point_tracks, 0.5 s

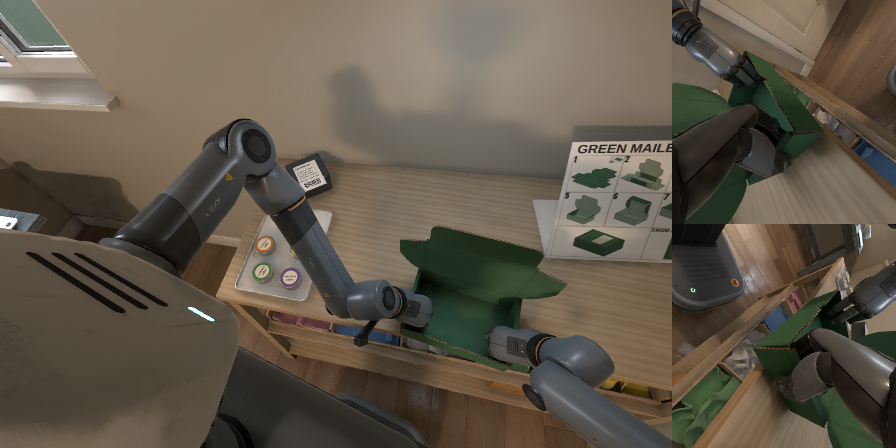R 389 267 771, 47 14 87, -88 -1 48, 3, tips 19 40 122, 25 61 122, 6 58 123, -14 43 57. L 171 203 829, 4 8 100, -96 -29 6, 5, tips 16 -41 122, 25 -63 123, 6 -62 123, -14 -43 57. Base. Camera 1649, -15 -56 -82
0: (507.2, 352.6, 0.666)
1: (515.0, 343.7, 0.765)
2: (503.4, 341.8, 0.776)
3: (0.019, 0.040, 0.122)
4: (0.025, 0.061, 0.122)
5: (0.006, 0.058, 0.123)
6: (-0.014, 0.043, 0.057)
10: (415.9, 317.0, 0.710)
11: (401.1, 305.8, 0.830)
12: (411.3, 309.0, 0.829)
13: (0.016, -0.041, 0.122)
14: (0.025, -0.063, 0.123)
15: (0.006, -0.062, 0.123)
16: (-0.014, -0.043, 0.057)
base: (0.000, 0.000, 0.000)

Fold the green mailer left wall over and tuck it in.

0: (506.6, 354.0, 0.672)
1: (513.7, 345.4, 0.771)
2: (503.8, 343.8, 0.781)
3: (0.023, 0.075, 0.102)
4: (0.024, 0.047, 0.117)
5: (0.006, 0.042, 0.114)
6: (-0.014, 0.042, 0.058)
10: (416.7, 319.3, 0.722)
11: (403.0, 308.4, 0.842)
12: (410.9, 310.8, 0.841)
13: (0.018, -0.047, 0.120)
14: (0.026, -0.066, 0.124)
16: (-0.014, -0.043, 0.056)
